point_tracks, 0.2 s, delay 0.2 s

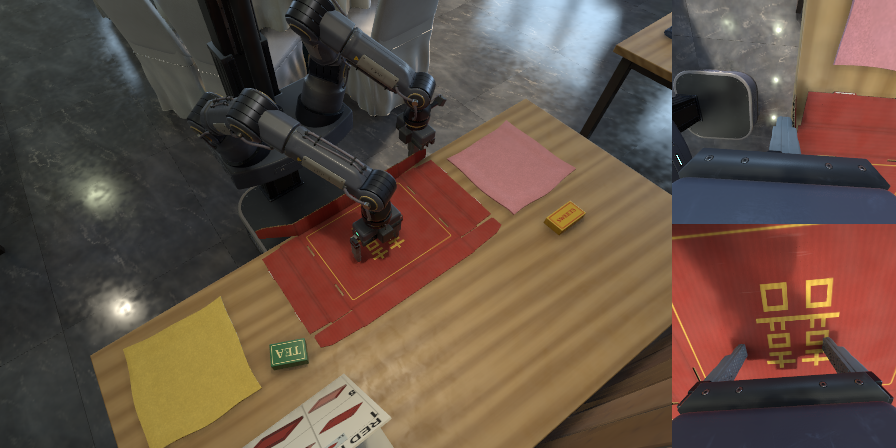R 104 52 1050, 8 55 83, 83 -50 25, 110. L 223 -204 1188, 8 55 83, 54 68 -50, 0. Base. Camera 1706, -8 -55 -83
0: (375.6, 217.1, 0.950)
1: (355.0, 256.6, 1.034)
2: (395.7, 230.5, 1.066)
10: (415.0, 121.7, 1.088)
11: (413.8, 154.9, 1.183)
12: (409.4, 150.9, 1.193)
base: (0.000, 0.000, 0.000)

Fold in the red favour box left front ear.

0: (375.6, 220.6, 0.962)
1: (355.1, 259.1, 1.046)
2: (395.2, 233.3, 1.079)
10: (427.1, 132.0, 1.064)
11: (424.9, 165.1, 1.159)
12: (420.4, 160.9, 1.169)
